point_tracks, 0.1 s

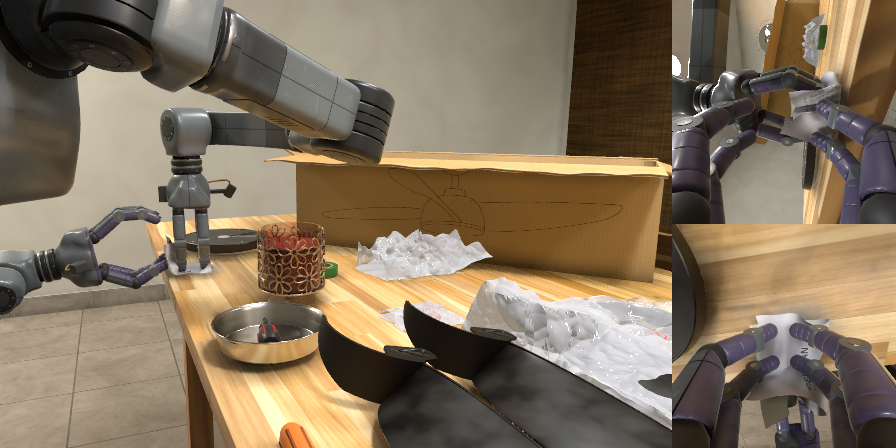R -290 74 1121, 1 98 19, 28 18 -94, 13, tips 22 -16 176, 22 16 176, -22 16 176, -22 -15 176. L -353 32 1088, 91 -23 34, 16 96 24, 72, tips 22 47 176, 22 -44 176, -22 -45 176, -22 44 176. Camera 296, 0 -98 -18
0: (188.1, 201.2, 1.098)
1: (191.6, 257.8, 1.137)
2: (192.1, 261.7, 1.106)
3: (0.022, -0.016, 0.176)
4: (0.022, 0.016, 0.176)
5: (-0.022, 0.016, 0.176)
6: (-0.022, -0.015, 0.176)
10: (90.7, 254.5, 1.048)
11: (160.9, 261.0, 1.100)
12: (149.9, 216.6, 1.077)
13: (0.022, 0.047, 0.176)
14: (0.022, -0.044, 0.176)
15: (-0.022, -0.045, 0.176)
16: (-0.022, 0.044, 0.176)

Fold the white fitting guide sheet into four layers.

0: (190.0, 196.7, 1.097)
1: (193.9, 253.6, 1.135)
2: (194.5, 257.4, 1.104)
5: (-0.022, 0.017, 0.176)
6: (-0.022, -0.015, 0.177)
10: (91.3, 253.4, 1.048)
11: (161.4, 262.3, 1.101)
12: (150.9, 215.5, 1.078)
13: (0.021, 0.052, 0.176)
14: (0.022, -0.045, 0.176)
16: (-0.022, 0.044, 0.175)
